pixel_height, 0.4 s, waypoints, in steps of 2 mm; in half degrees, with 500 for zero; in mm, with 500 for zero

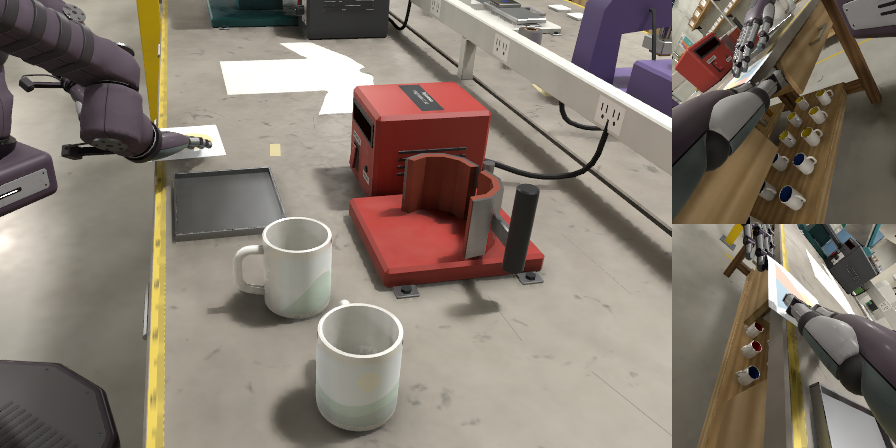R -262 522 974, 17 97 18, 5 -19 98, 32, tips 61 118 82, 27 159 110, 4 171 116, -18 161 111, -42 136 96. L -455 560 1223, 21 95 -21, -70 30 65, 31, tips 61 -118 83, 27 -159 110, 4 -170 116, -18 -161 111, -41 -136 96. Camera 1366, 1 50 87, 100 -3 0

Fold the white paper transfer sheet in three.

R170199421498500500497t500500500i500499501m501494507r500500500l500500500 L109139418505502495501i500500500m500500500r500500500l500499499
